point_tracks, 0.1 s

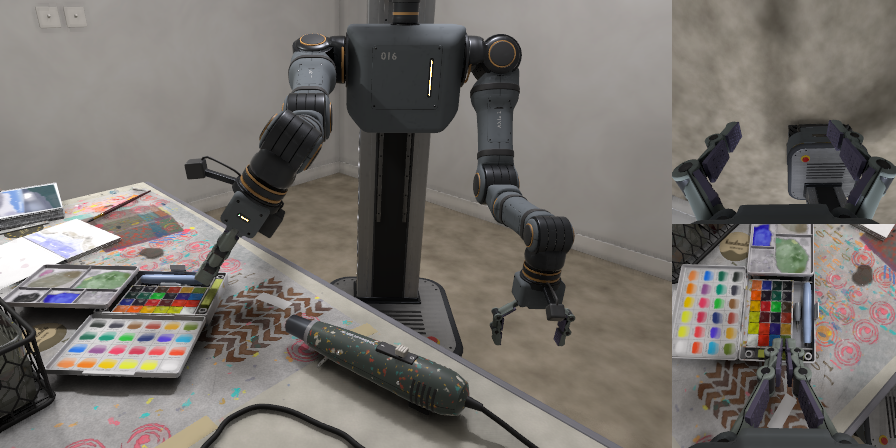R -185 67 701, -56 76 34, 3 -40 92, 4. L 367 228 926, 0 91 41, -100 -1 3, 106. Camera 1140, 0 -91 -41
0: (248.3, 205.9, 0.660)
1: (205.3, 273.2, 0.690)
2: (209.6, 265.3, 0.712)
10: (536.8, 288.1, 0.876)
11: (493.1, 341.0, 0.928)
12: (559.5, 342.1, 0.924)

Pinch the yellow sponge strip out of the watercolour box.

0: (248.3, 205.7, 0.660)
1: (202.5, 277.9, 0.678)
2: (212.0, 260.8, 0.725)
10: (536.8, 288.0, 0.876)
11: (493.1, 341.0, 0.928)
12: (559.4, 342.0, 0.924)
